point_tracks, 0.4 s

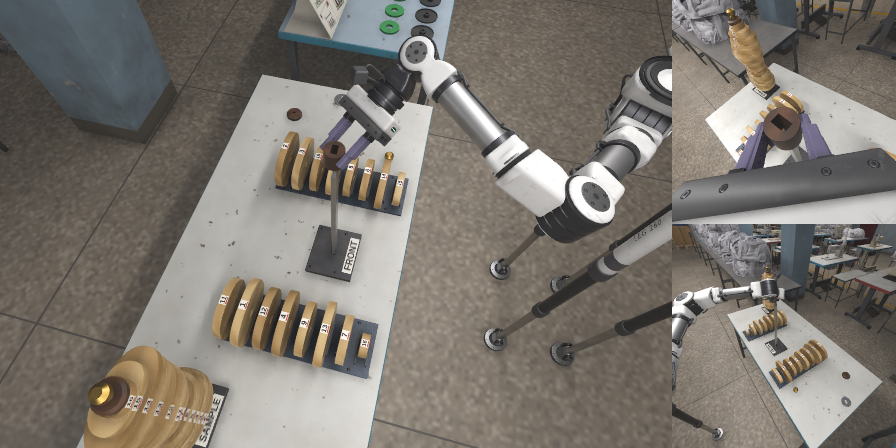R -2 -133 766, -66 70 27, -59 -71 38, 41. Base. Camera 1057, 1 -48 -88
0: (377.8, 104.0, 0.734)
1: (343.8, 163.4, 0.754)
2: (324.9, 142.9, 0.777)
base: (0.000, 0.000, 0.000)

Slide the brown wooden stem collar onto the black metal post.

0: (377.0, 113.2, 0.755)
1: (342.3, 169.1, 0.776)
2: (326.9, 152.3, 0.796)
